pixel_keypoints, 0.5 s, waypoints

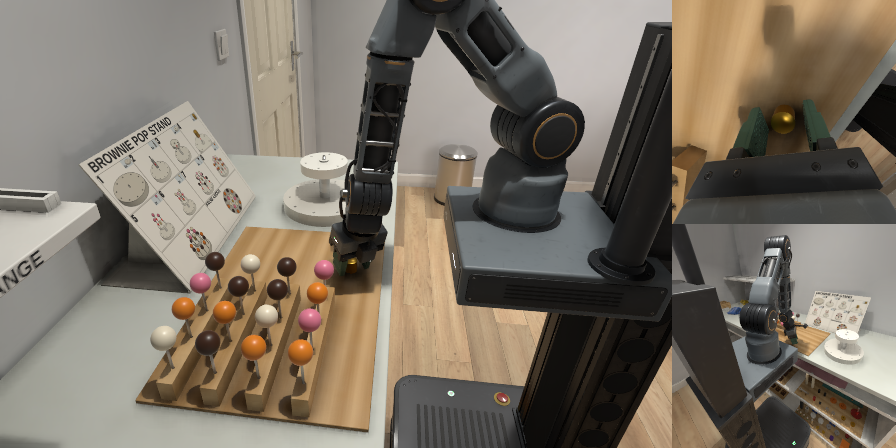R 32 78 876, -13 68 72, 90 -22 37, 45. Base. Camera 539, -1 -86 -50

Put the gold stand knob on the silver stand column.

R525495500510557509520553491 B500500500
